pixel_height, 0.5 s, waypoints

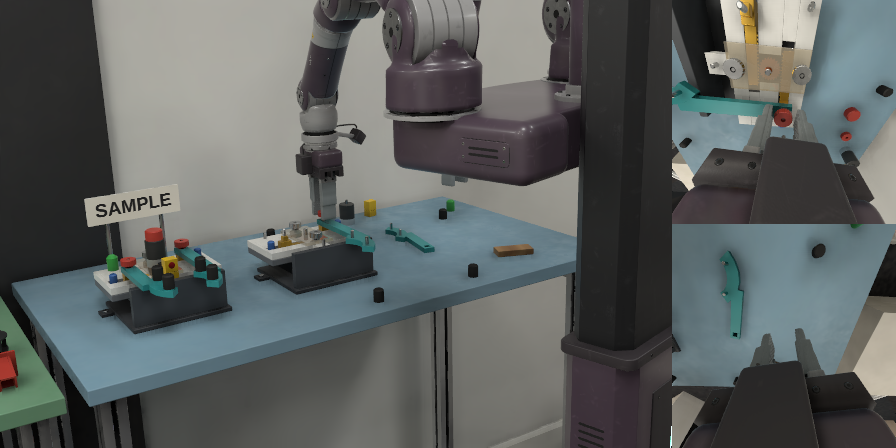R 225 406 1739, 0 100 0, 72 0 69, 32. L -44 427 1606, 0 100 1, -42 -1 91, 32. Base. Camera 527, -1 27 96, 100 5 0

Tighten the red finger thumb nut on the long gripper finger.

R454177121 L323210100500371499500 B500500500
